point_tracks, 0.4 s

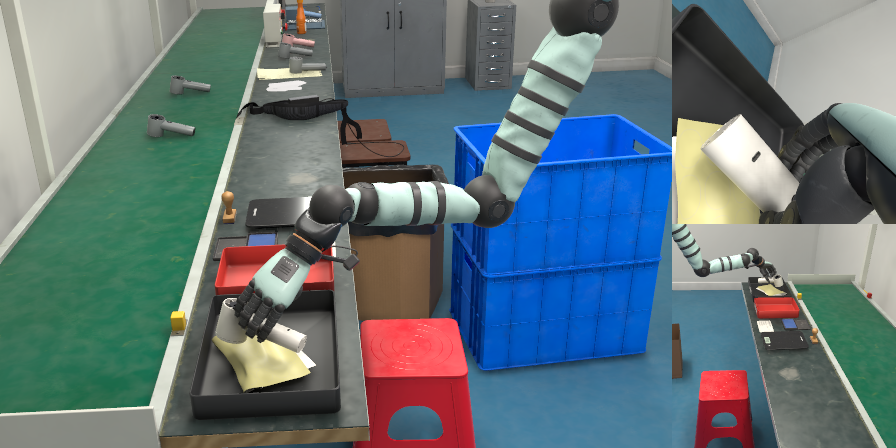R -123 177 1318, -42 74 52, -36 40 -85, 32, tips 15 23 124, 23 70 125, 5 70 125, -13 68 121, -33 69 109. Base. Camera 792, -4 -91 -42
0: (291.1, 276.7, 1.255)
1: (270.3, 318.0, 1.340)
2: (257.0, 333.5, 1.296)
3: (0.015, 0.023, 0.124)
4: (0.023, 0.070, 0.125)
5: (0.005, 0.070, 0.125)
6: (-0.013, 0.068, 0.121)
7: (-0.033, 0.069, 0.109)
base: (0.000, 0.000, 0.000)

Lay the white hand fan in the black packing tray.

0: (286.9, 276.6, 1.258)
1: (273.4, 316.2, 1.348)
2: (258.7, 325.7, 1.321)
3: (0.018, 0.053, 0.115)
4: (0.022, 0.054, 0.121)
5: (0.005, 0.061, 0.122)
6: (-0.013, 0.065, 0.120)
7: (-0.036, 0.067, 0.109)
